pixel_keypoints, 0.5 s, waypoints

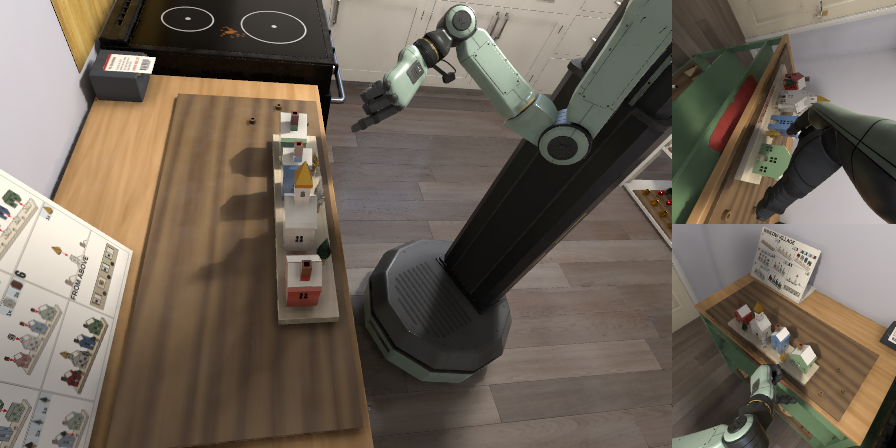R 61 -264 906, -79 25 55, -20 75 -63, 82, tips 20 -13 147, 20 123 149, 8 53 90, -13 49 79. Base. Camera 695, 15 -61 -78

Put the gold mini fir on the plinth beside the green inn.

R573290499531306501523344502t500500500i500502500m500500500r500500499 B500500500
